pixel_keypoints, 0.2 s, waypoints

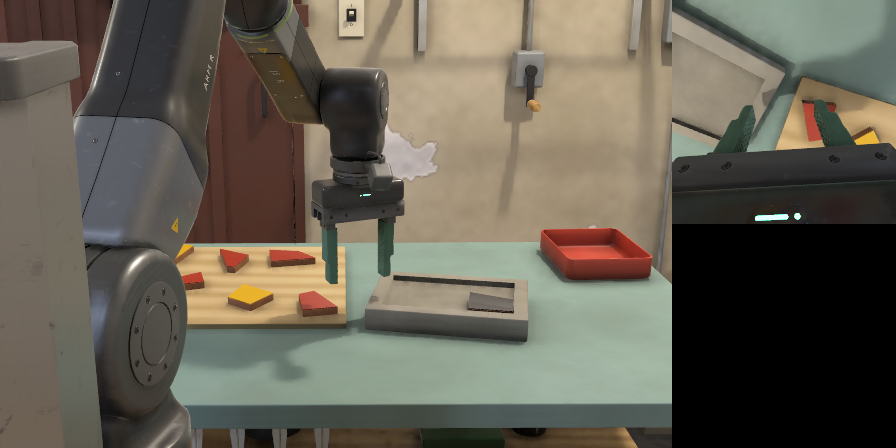R 29 60 1107, 1 96 28, -93 11 -35, 64. Base. Camera 436, -1 -96 -28

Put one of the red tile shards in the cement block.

R482458510511580514454597506 B500501500
